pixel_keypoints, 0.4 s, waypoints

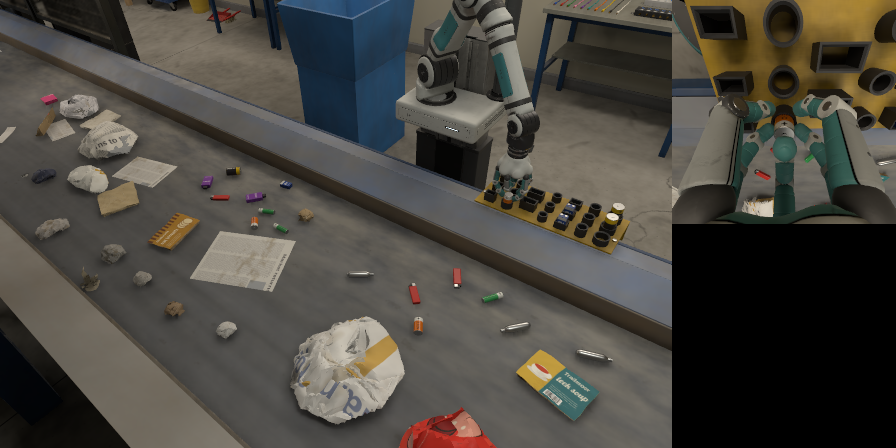R 553 -97 1551, 8 75 66, -8 66 -74, 32, tips 0 -30 147, 29 -9 147, 13 16 149, 13 -17 93, -19 -7 149. Base. Camera 1189, -8 -74 -66

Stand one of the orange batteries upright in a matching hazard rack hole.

R677406500670444503673463496t500485500i508497500m504505500r500500500l494498500 B500500500
